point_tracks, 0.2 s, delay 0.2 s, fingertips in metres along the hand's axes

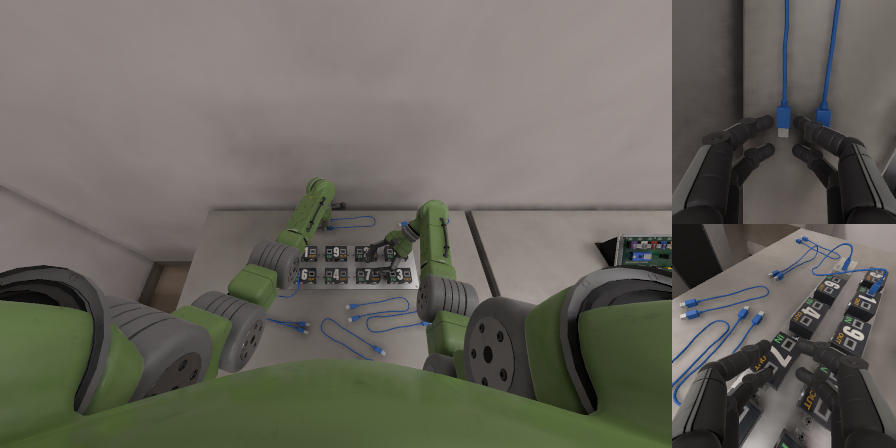R 136 141 785, -64 68 37, -57 -74 36, 27, tips 19 -21 147, 18 21 146, -18 21 146, -18 -21 147. L -54 -19 965, -2 35 94, 10 93 -35, 20, tips 18 17 146, 18 -19 146, -18 -18 147, -18 18 147. Base. Head 0 60. Camera 847, 0 -49 -87
0: (399.4, 241.1, 0.741)
1: (378.2, 268.7, 0.776)
2: (369.7, 258.0, 0.793)
3 thumb: (0.019, -0.021, 0.147)
4 index: (0.018, 0.021, 0.146)
5 middle: (-0.018, 0.021, 0.146)
6 ring: (-0.018, -0.021, 0.147)
10: (321.3, 207.0, 0.852)
11: (322.8, 223.0, 0.958)
12: (322.1, 214.3, 0.972)
13 thumb: (0.018, 0.017, 0.146)
14 index: (0.018, -0.019, 0.146)
15 middle: (-0.018, -0.018, 0.147)
16 ring: (-0.018, 0.018, 0.147)
base: (0.000, 0.000, 0.000)
head: (-0.001, 1.052)

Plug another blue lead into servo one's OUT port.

0: (399.4, 241.1, 0.741)
1: (378.2, 268.6, 0.776)
2: (369.7, 258.0, 0.793)
6 ring: (-0.018, -0.021, 0.146)
10: (321.3, 207.0, 0.853)
11: (322.7, 221.6, 0.960)
12: (322.2, 215.5, 0.970)
13 thumb: (0.018, 0.010, 0.146)
14 index: (0.018, -0.012, 0.146)
15 middle: (-0.018, -0.011, 0.147)
16 ring: (-0.018, 0.010, 0.147)
head: (-0.003, 1.053)
